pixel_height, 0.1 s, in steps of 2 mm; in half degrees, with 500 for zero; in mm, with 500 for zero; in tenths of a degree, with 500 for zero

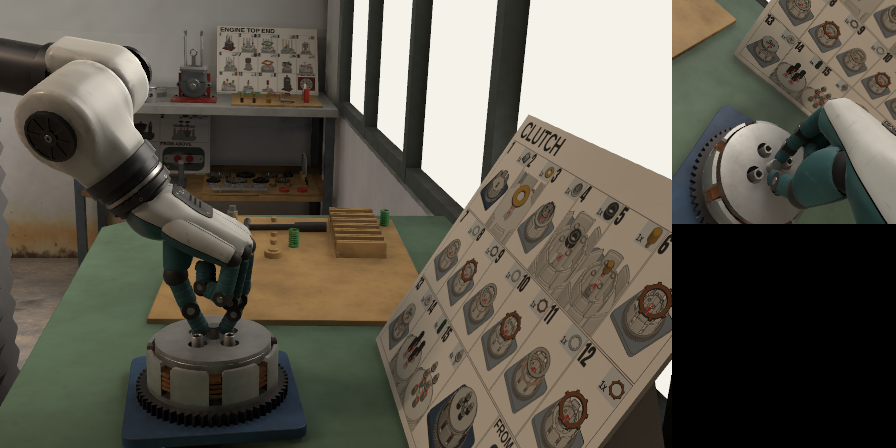R -103 292 672, 3 100 3, 99 -3 15, 1, tips 15 36 124, 16 59 125, 7 45 63, -10 43 56, -22 42 51. Base. Camera 1175, 1 28 96, 100 -4 0

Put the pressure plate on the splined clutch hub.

R212320442500500500499t500506498i500495498m500500501r500500500l501500500
